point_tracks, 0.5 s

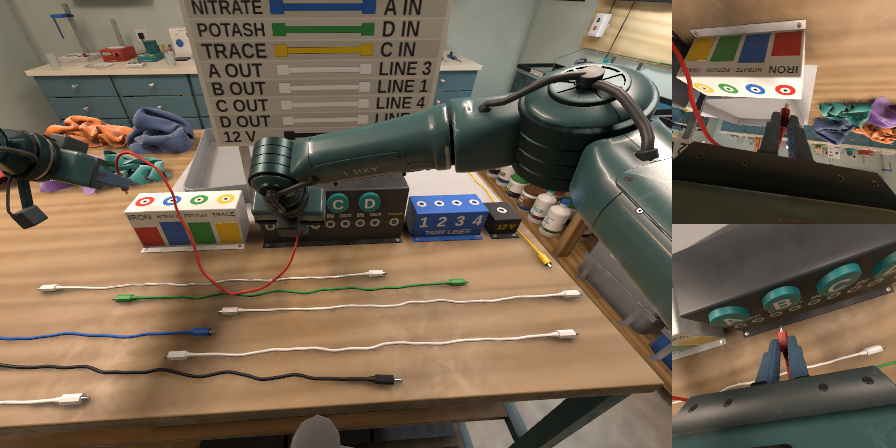R -71 8 562, 2 37 93, 100 1 -2, 12. L -404 -79 547, 15 10 98, -97 -19 17, 12. Base. Camera 1296, 0 -78 -62
0: (287.0, 198.8, 0.451)
1: (289.1, 226.9, 0.562)
2: (305.9, 227.2, 0.562)
10: (43.4, 160.3, 0.429)
11: (109.0, 178.8, 0.549)
12: (123.6, 181.7, 0.544)
base: (0.000, 0.000, 0.000)

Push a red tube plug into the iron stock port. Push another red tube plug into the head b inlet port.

0: (292.1, 208.6, 0.481)
1: (293.7, 233.3, 0.593)
2: (303.7, 232.9, 0.593)
10: (66.2, 169.5, 0.460)
11: (126.6, 181.8, 0.580)
12: (135.5, 182.8, 0.577)
